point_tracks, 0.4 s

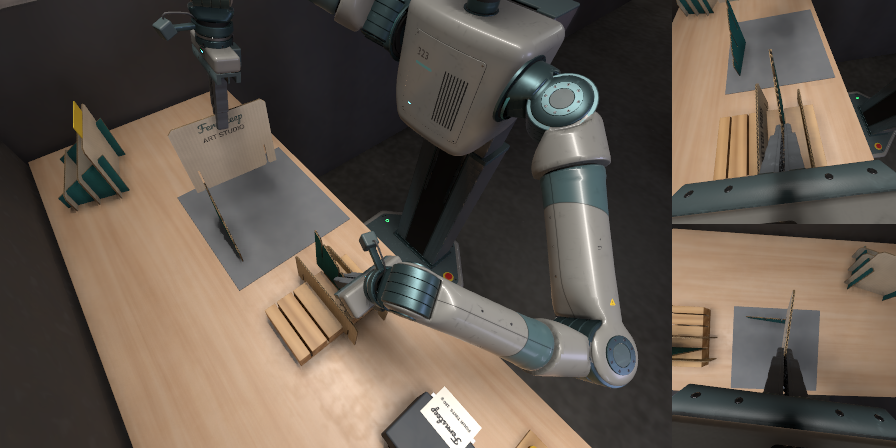R -253 -225 723, -18 65 74, -54 -69 48, 3. L 14 125 721, -37 10 92, 78 -50 37, 3. Base. Camera 773, 1 -57 -82
0: (215.3, 65.9, 0.635)
1: (222.0, 123.6, 0.718)
2: (218.1, 117.9, 0.729)
10: (366.3, 283.6, 0.610)
11: (345.3, 276.9, 0.725)
12: (337.1, 282.9, 0.717)
base: (0.000, 0.000, 0.000)

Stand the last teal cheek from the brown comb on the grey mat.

0: (215.0, 65.2, 0.634)
1: (221.5, 122.6, 0.717)
2: (218.1, 117.7, 0.727)
10: (347.2, 239.1, 0.620)
11: (329.2, 239.7, 0.734)
12: (322.0, 244.5, 0.727)
